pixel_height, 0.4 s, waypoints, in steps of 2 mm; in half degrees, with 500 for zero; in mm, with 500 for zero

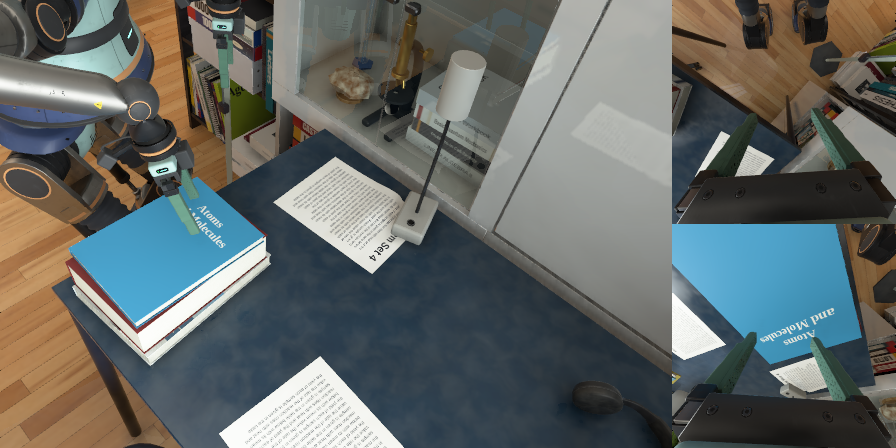R -174 734 644, 28 96 -4, -18 9 98, 80. L -166 721 1051, 0 100 0, -2 0 100, 80. Camera 1647, 8 75 65, 99 -11 0

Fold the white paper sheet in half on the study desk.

R243221471470457451500 L226069463
